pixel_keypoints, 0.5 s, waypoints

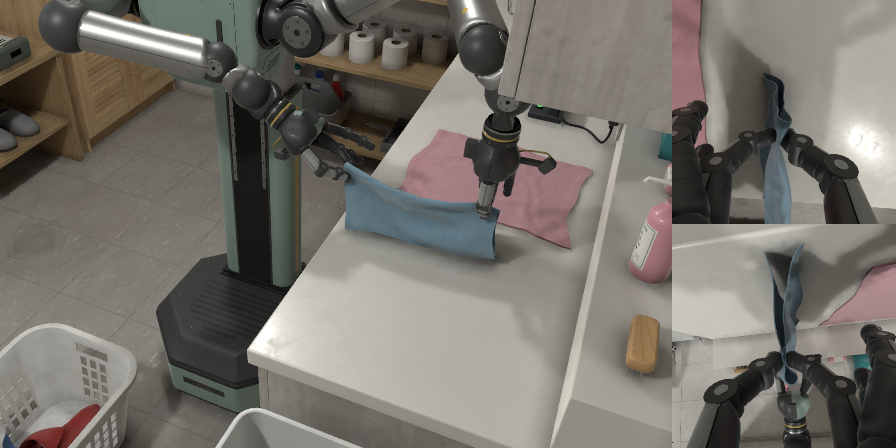R 18 -98 1306, 75 66 7, 44 -57 69, 0, tips 0 -9 146, 23 78 145, 0 8 148, -23 78 145. L 263 -25 1221, -3 77 63, -40 57 -71, 0, tips 0 3 145, 23 -77 145, 0 -14 146, -23 -78 145. Camera 1759, 3 -78 -62

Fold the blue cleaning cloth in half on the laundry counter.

R448408484492479482499467484t500525486i500500500m500464476r500500500 L646455476634540482637529482t500479487i500500500m500532482r500500500
